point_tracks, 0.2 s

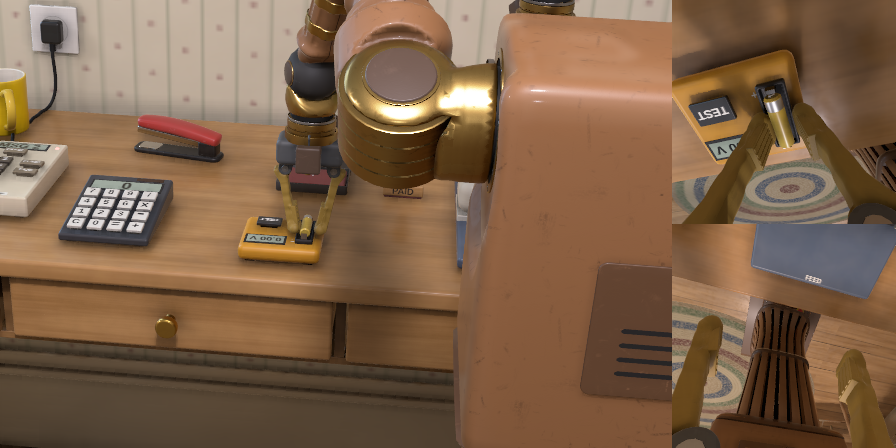R 241 -129 1370, -4 90 42, 100 7 -6, 100. L -38 -3 1515, -4 91 40, 100 7 -4, 18. Camera 690, 4 -90 -43
0: (543.6, 21.6, 1.319)
1: (482.6, 114.6, 1.374)
2: (581.3, 121.1, 1.367)
10: (310.2, 136.7, 1.467)
11: (321.1, 221.6, 1.514)
12: (293.0, 219.7, 1.516)

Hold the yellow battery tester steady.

0: (542.7, 21.7, 1.320)
1: (481.8, 114.6, 1.375)
2: (580.4, 121.1, 1.368)
10: (308.0, 134.3, 1.466)
11: (322.9, 219.5, 1.513)
12: (287.7, 217.3, 1.515)
